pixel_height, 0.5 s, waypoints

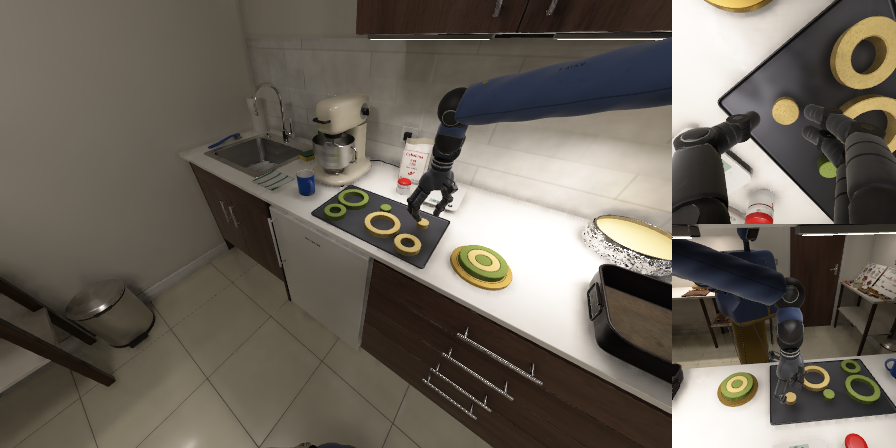R 324 490 647, 0 100 0, -97 0 -22, 57, tips 0 -43 177, 15 36 178, -15 36 178. Camera 555, 0 64 77, 100 0 0

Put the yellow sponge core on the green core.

R423219033500500500483t500512500i500491500m500490500
